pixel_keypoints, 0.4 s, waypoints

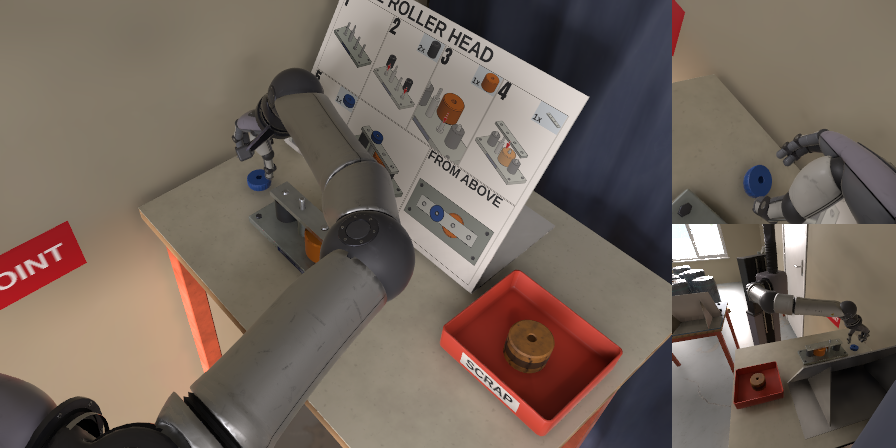R -120 -95 1009, 0 67 74, -61 -59 53, 48, tips 12 9 104, 20 69 105, 6 70 105, -8 34 55. Base. Camera 747, 0 -67 -75

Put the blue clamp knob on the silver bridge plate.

R416341535437447534409412532t500500500i500500500m500500500r500500499 B500500500
